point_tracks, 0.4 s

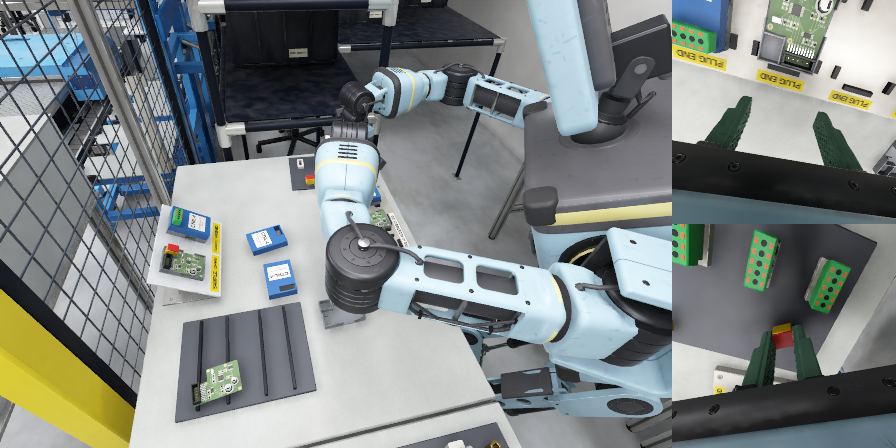R 46 -167 1019, -3 71 71, 76 -44 48, 20. L 15 -17 828, -5 71 70, 26 68 -68, 68. Base. Camera 624, 3 -71 -70
0: (353.5, 129.6, 0.934)
1: (345.7, 168.7, 1.009)
2: (355.6, 163.7, 1.029)
10: (344.6, 175.2, 0.744)
11: (346.4, 228.6, 0.798)
12: (336.3, 204.0, 0.858)
base: (0.000, 0.000, 0.000)

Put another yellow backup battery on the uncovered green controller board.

0: (353.6, 126.8, 0.927)
1: (346.8, 165.8, 1.004)
2: (354.6, 162.0, 1.019)
10: (298.3, 180.7, 0.729)
11: (305.9, 235.3, 0.782)
12: (294.1, 209.1, 0.843)
